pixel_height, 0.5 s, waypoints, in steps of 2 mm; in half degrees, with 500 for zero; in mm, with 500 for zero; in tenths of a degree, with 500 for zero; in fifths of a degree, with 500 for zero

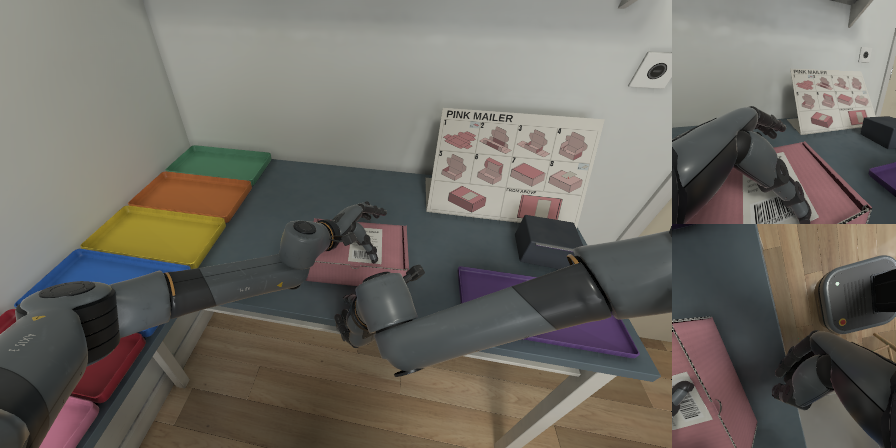R 29 569 386, -41 48 78, 22 88 -42, 10, tips 17 33 124, 25 60 125, 6 60 125, -14 61 121. L 96 515 552, 71 69 14, -14 33 -93, 96, tips 16 17 119, 29 -105 124, 6 -105 125, -18 -105 121. Base. Head 9 41. Camera 1397, 0 66 75, 100 0 0

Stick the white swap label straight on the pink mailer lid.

R349306414500500500501t500500500i500499499m500500500r500500499 L371227442501500500499t498498501i500500500m500500500r500500500 B500500500 E500500
